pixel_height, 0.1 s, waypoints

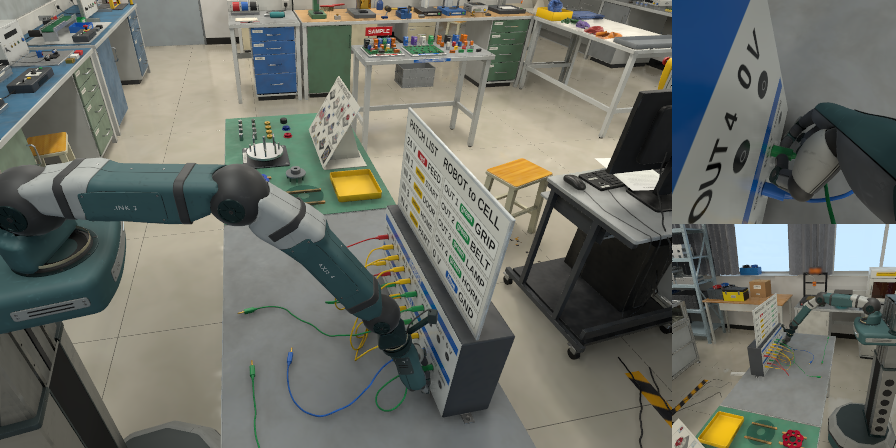R 211 827 599, 48 67 57, 5 63 -78, 1, tips 17 34 106, 19 57 109, 7 45 63. Base. Camera 889, 1 58 81, 100 -1 0

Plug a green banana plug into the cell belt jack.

R426367062500500499502t500497501i500503500m500500500 B500500500
